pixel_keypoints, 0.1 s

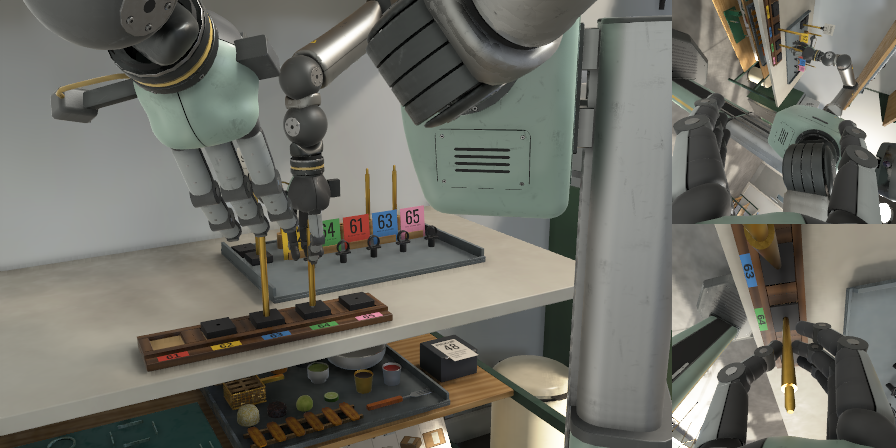R -45 53 1266, 3 96 27, -33 -24 91, 7, tips 0 -9 145, 23 22 147, 0 15 145, -23 22 147. L -70 -72 557, 18 22 96, -12 -96 24, 126, tips 0 76 145, 23 -74 147, 0 -74 147, -23 -74 147. Base. Camera 527, -3 -96 -27

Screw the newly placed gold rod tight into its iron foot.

R471446500473545502474540498t500510496i500500500m500489496r500500500 L355267500404241500420495500i500500500m500500500r500500500 B500500500
